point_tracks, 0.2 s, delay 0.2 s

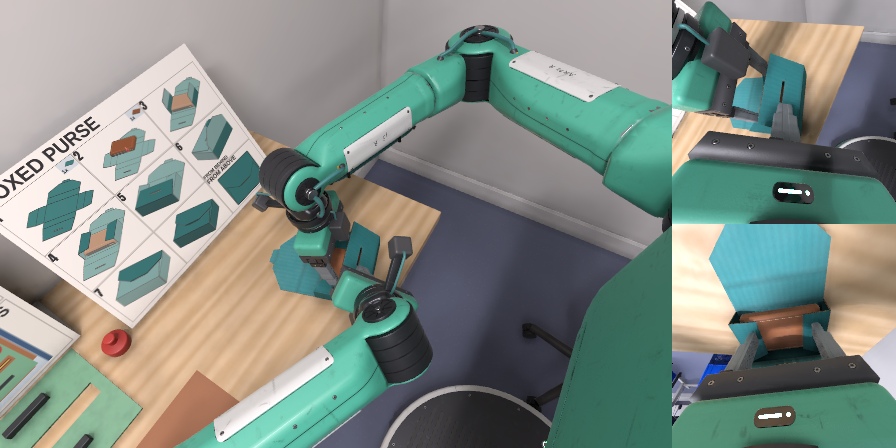R 4 59 694, 31 58 76, 20 -82 54, 80. L 42 82 637, -10 -23 97, 90 39 19, 0. Base. Camera 645, -6 -56 -82
0: (313.4, 216.2, 0.603)
1: (331.5, 281.2, 0.667)
2: (342.5, 232.7, 0.721)
10: (376.0, 304.8, 0.521)
11: (366.4, 275.6, 0.639)
12: (355.5, 271.1, 0.635)
base: (0.000, 0.000, 0.000)

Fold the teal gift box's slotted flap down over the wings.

0: (314.1, 217.0, 0.606)
1: (332.2, 282.0, 0.669)
2: (343.1, 233.7, 0.723)
10: (373.7, 305.4, 0.523)
11: (364.8, 276.4, 0.642)
12: (353.2, 271.7, 0.638)
